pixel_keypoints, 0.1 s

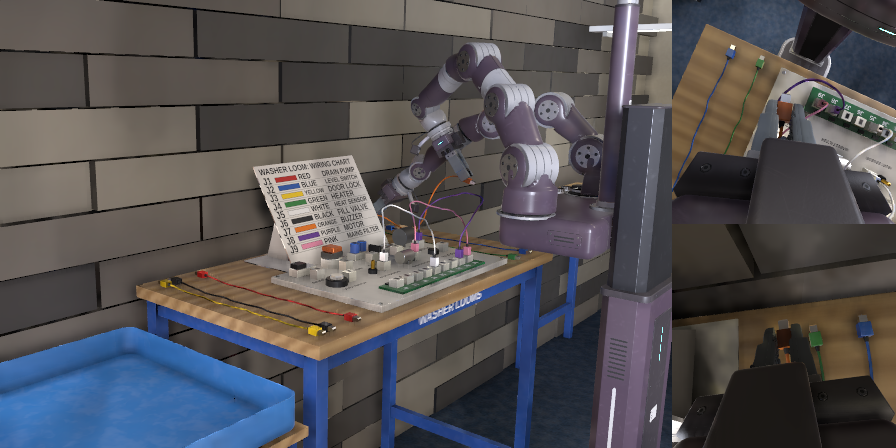R 124 -41 2277, -59 58 55, 60 -14 79, 17. L 358 -136 1968, 49 87 -6, -45 19 -87, 17. Base. Camera 479, 1 -98 -20

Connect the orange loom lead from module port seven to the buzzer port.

R564423492540463494545462488 L607360486624420493627417485 B500500500
